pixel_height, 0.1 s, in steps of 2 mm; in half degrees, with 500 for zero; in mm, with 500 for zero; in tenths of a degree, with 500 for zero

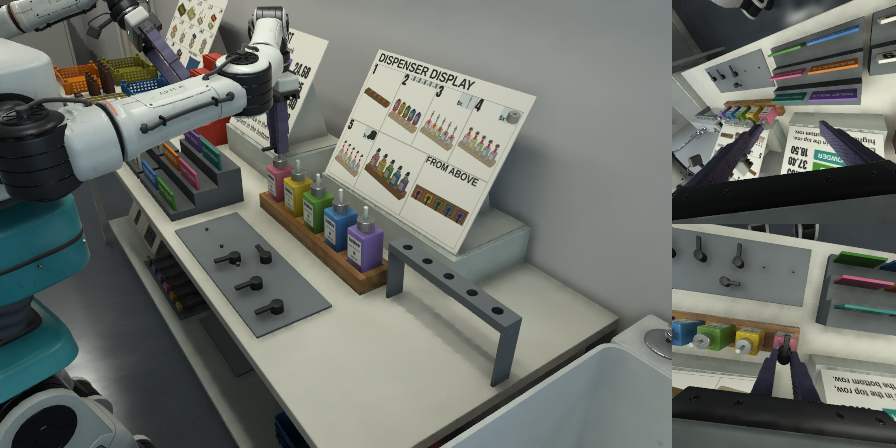R -128 462 1121, 1 100 1, -54 0 84, 23. L -357 355 1236, 59 77 -22, -32 48 81, 128. Base. Camera 1445, 0 51 86, 100 0 0

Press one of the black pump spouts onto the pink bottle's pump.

R278147488499500501477 L181082545 B500500500
